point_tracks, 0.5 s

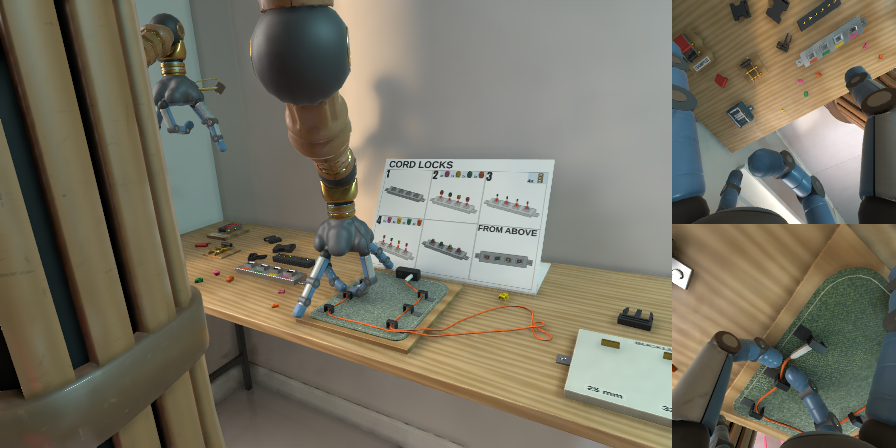R 28 154 940, 9 96 28, 70 14 -70, 14, tips 0 -17 163, 145 0 158, 0 17 163, -144 0 159. L -393 -201 1106, 8 96 27, 93 2 -36, 195, tips 0 110 179, 144 0 159, 0 -110 179, 26 0 114. Base. Camera 419, -8 -96 -27
0: (343.2, 241.3, 0.907)
1: (342.2, 289.9, 0.952)
2: (353.3, 293.8, 0.928)
3: (0.000, -0.017, 0.163)
4: (0.145, 0.000, 0.158)
5: (0.000, 0.017, 0.163)
6: (-0.144, 0.000, 0.159)
10: (177.6, 99.2, 1.074)
11: (219.8, 144.8, 1.067)
12: (154.1, 148.2, 1.145)
13: (0.000, 0.110, 0.179)
14: (0.144, 0.000, 0.159)
15: (0.000, -0.110, 0.179)
16: (0.026, 0.000, 0.114)
base: (0.000, 0.000, 0.000)

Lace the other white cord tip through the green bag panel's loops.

0: (343.3, 241.3, 0.907)
1: (343.9, 290.5, 0.949)
2: (351.6, 293.2, 0.932)
3: (0.000, -0.012, 0.163)
4: (0.146, 0.000, 0.157)
5: (0.000, 0.012, 0.163)
6: (-0.147, 0.000, 0.157)
10: (177.6, 99.3, 1.074)
11: (219.8, 144.8, 1.067)
12: (154.1, 148.3, 1.145)
14: (0.146, 0.000, 0.158)
